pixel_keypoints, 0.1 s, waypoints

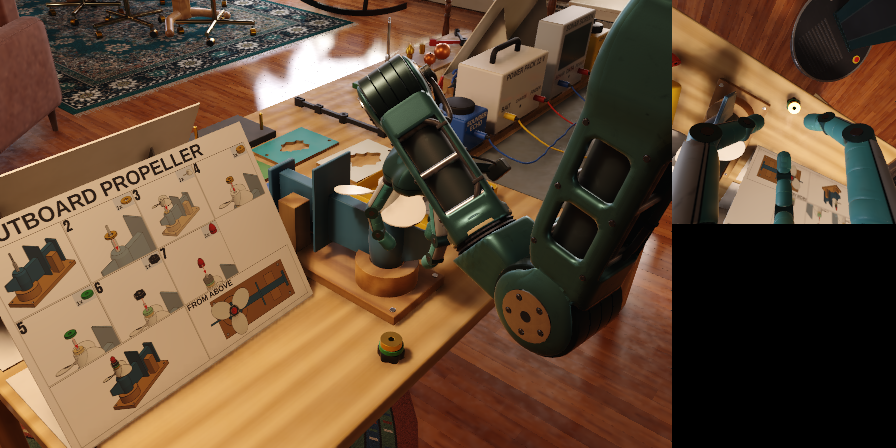R 107 25 849, 0 83 55, -65 42 -64, 54, tips 0 -35 152, 31 18 152, -31 18 152. Base. Camera 674, 0 -83 -55

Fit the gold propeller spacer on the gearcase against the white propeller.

R567495533576586527546622533t500499500i500500500m499501500 B500500500
